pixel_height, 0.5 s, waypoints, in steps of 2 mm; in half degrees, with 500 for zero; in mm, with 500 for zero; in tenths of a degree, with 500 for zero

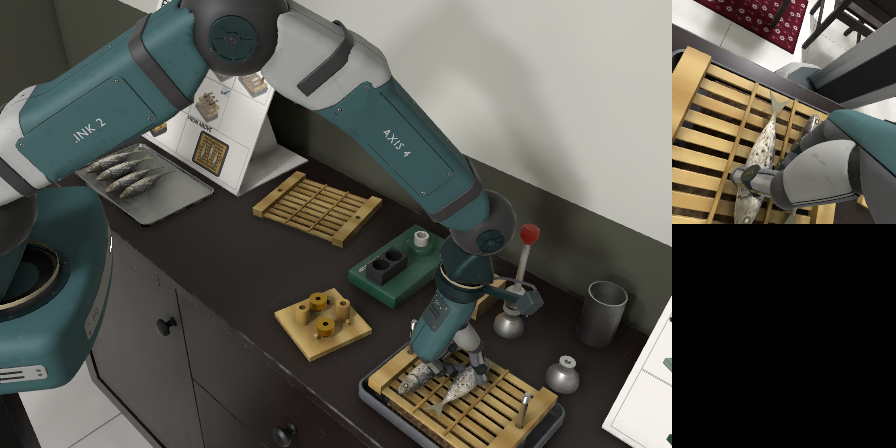R 171 694 615, 43 88 21, -83 47 -31, 0, tips 50 34 122, 20 48 121, 5 40 64. Base. Camera 1597, 0 60 80, 100 -1 0

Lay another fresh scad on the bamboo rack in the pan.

R456365449500497500501t495505500i501497498m500500500 B500500500
